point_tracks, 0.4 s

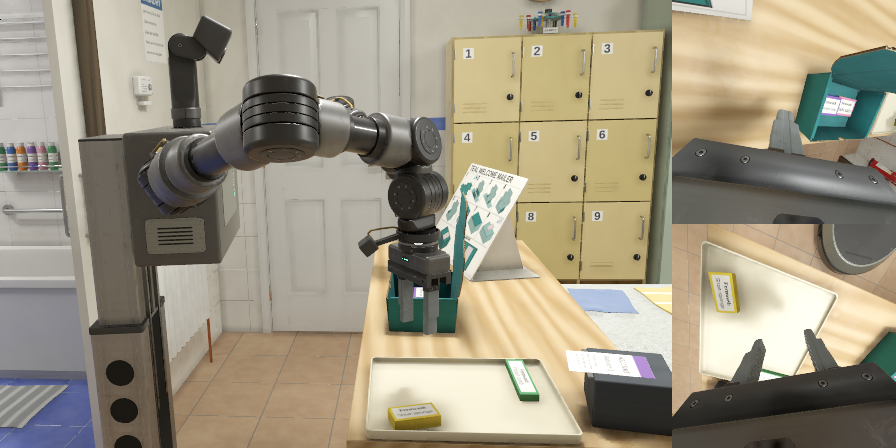R 134 157 982, 3 98 20, -46 -17 87, 55. L 209 46 1524, 18 96 -21, -15 -18 -97, 0. Base. Camera 472, -3 -98 -20
0: (417.1, 247.9, 0.958)
1: (430.6, 326.5, 0.950)
2: (404.2, 312.3, 1.015)
10: (407.9, 196.0, 1.549)
11: (417.5, 240.4, 1.514)
12: (417.7, 241.6, 1.534)
base: (0.000, 0.000, 0.000)

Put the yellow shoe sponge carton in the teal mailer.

0: (422.3, 274.2, 0.881)
1: (430.9, 361.0, 0.869)
2: (414.7, 341.3, 0.942)
10: (408.0, 195.8, 1.549)
11: (417.6, 240.3, 1.514)
12: (417.7, 241.5, 1.534)
